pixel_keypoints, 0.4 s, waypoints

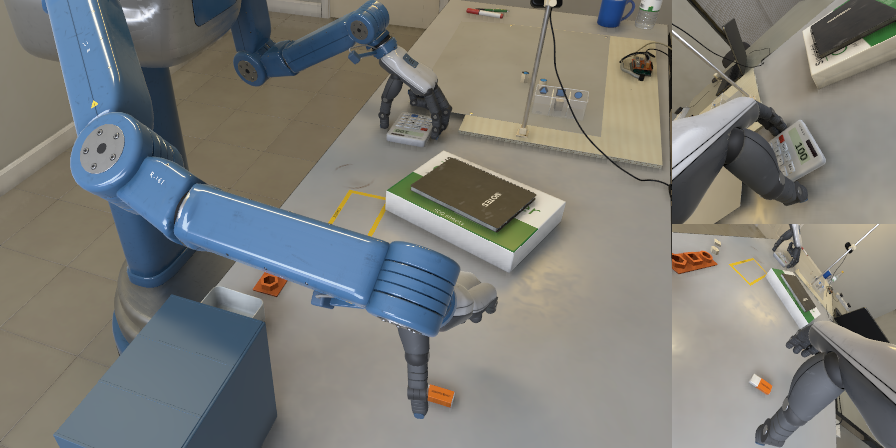R 143 189 858, 16 81 57, 36 -58 73, 136, tips 21 -22 171, 30 155 173, 5 156 174, -17 157 169, -40 153 142. L 190 -249 1527, 2 79 62, -93 -21 30, 114, tips 21 1 177, 33 -134 178, 9 -135 178, -14 -57 94, -30 -56 85. Camera 1529, -1 -78 -62

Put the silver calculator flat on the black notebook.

R593603500t500500500i500500500m500499500r500501499l500500500 L576287501551348500597358502t500493500i500507500m500506500r500500500l500500500
